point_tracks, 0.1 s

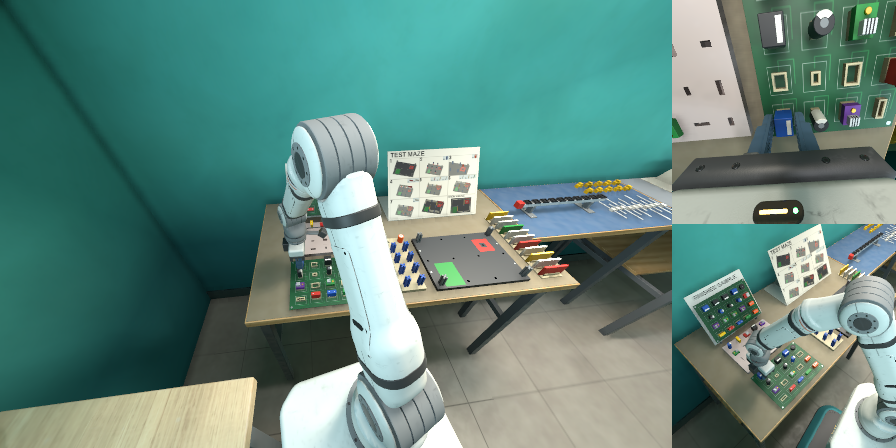R -127 135 795, 0 75 67, 11 66 -74, 28. Camera 1470, 0 -75 -67
0: (295.3, 237.3, 0.715)
1: (299.3, 255.8, 0.813)
2: (299.1, 266.5, 0.777)

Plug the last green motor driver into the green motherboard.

0: (295.1, 236.2, 0.712)
1: (299.1, 255.0, 0.810)
2: (298.9, 265.6, 0.774)
